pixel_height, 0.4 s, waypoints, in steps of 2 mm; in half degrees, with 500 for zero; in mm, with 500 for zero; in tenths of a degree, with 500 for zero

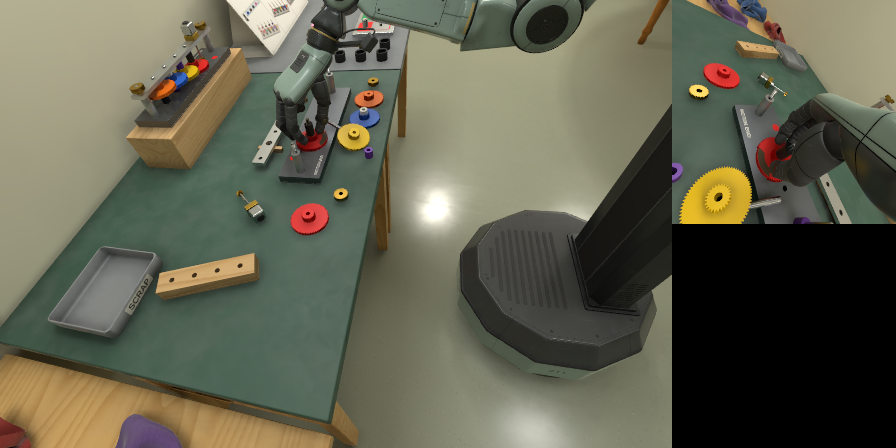R -124 443 612, -4 100 -3, -85 -5 -53, 26, tips 19 34 149, 31 79 150, 8 79 150, -14 49 80. Base. Camera 1310, -12 78 61, 99 15 0

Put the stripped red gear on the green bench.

R309131433500500500488t500505500i500493500m500493500r500500500 B500500500
